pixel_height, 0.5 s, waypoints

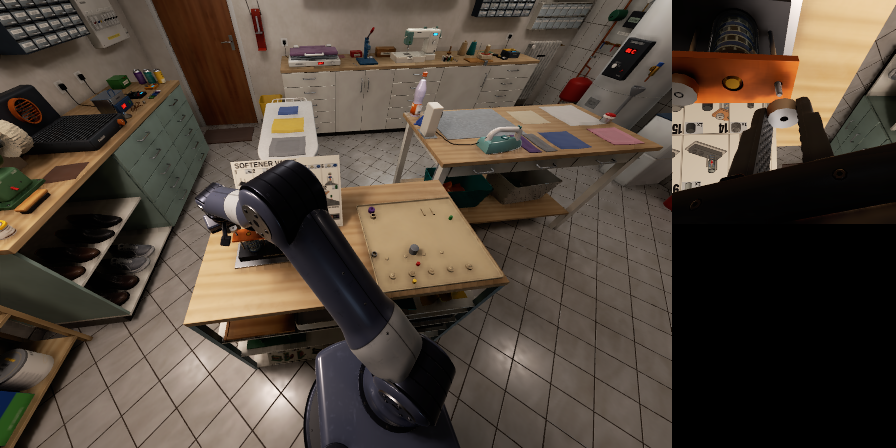R -351 585 495, -22 91 36, -85 0 -53, 24. Base. Head -8 49. Camera 754, 0 75 66, 100 0 0

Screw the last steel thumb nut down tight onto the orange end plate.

R233227166500500500491 E499500
